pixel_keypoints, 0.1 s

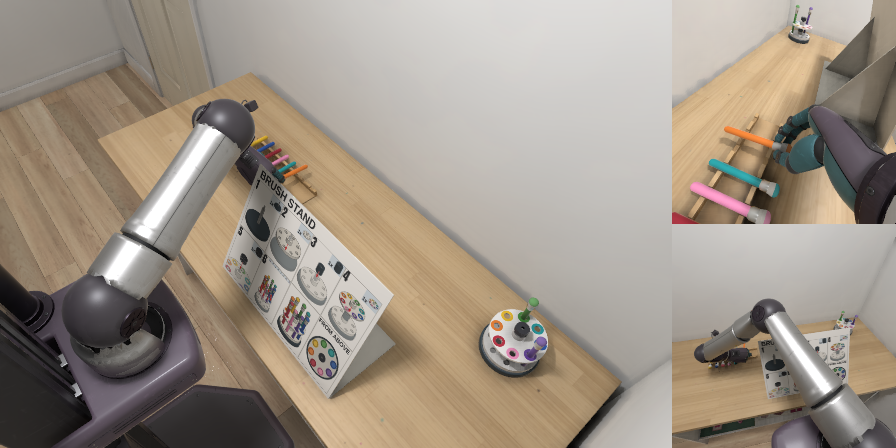R -162 -120 1278, 30 35 89, 66 60 -46, 11, tips 15 34 124, 24 59 125, 6 60 125, -9 40 59, -21 40 53. Base. Camera 1836, 0 -62 -79

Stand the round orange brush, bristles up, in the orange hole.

R447390473455436465461440468t502517494i498493497m500492496r500501498l500501499 B500500500
